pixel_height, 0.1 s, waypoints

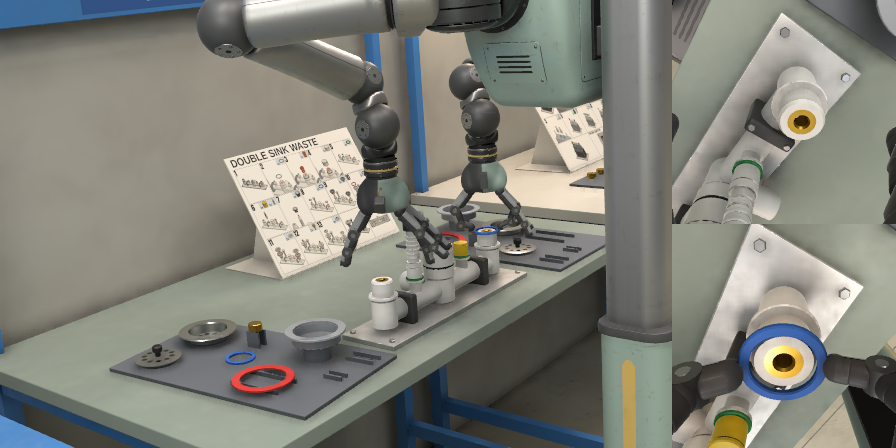R 264 533 1897, 0 100 -1, 99 0 -14, 45, tips 0 -33 130, 23 87 141, 0 30 130, -23 84 142. L 49 486 1614, 0 100 0, -98 0 18, 126, tips 0 76 145, 23 -101 131, 0 -74 147, -23 -102 129. Base. Camera 641, -2 25 97, 100 9 0

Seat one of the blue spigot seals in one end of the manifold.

R485231105501499500485t500502500i500504497m500496498r500500500 L386256154499500500500t500501500i500497497m500500500r500501501 B500500500
